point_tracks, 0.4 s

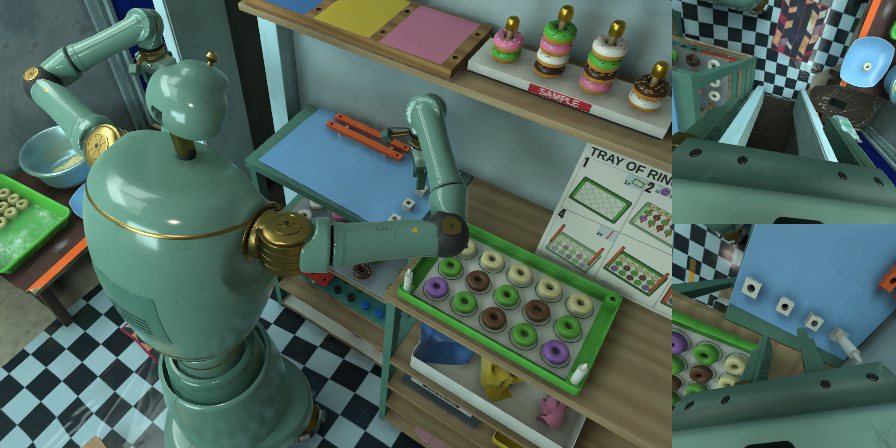R 205 -112 1359, 4 64 77, -8 -77 64, 34. L -472 -365 1535, 4 64 77, -82 -42 38, 110. Base. Camera 1105, -3 -64 -77
0: (421.9, 141.4, 1.266)
1: (419.7, 185.7, 1.341)
2: (415.9, 170.1, 1.376)
10: (153.7, 54.8, 1.443)
11: (149.9, 84.8, 1.560)
12: (182.8, 100.0, 1.510)
base: (0.000, 0.000, 0.000)

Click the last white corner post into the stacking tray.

0: (421.9, 141.3, 1.266)
1: (419.7, 185.7, 1.341)
2: (415.8, 170.0, 1.376)
10: (153.5, 54.8, 1.443)
11: (149.8, 84.8, 1.560)
12: (182.7, 100.0, 1.510)
base: (0.010, -0.038, 0.043)
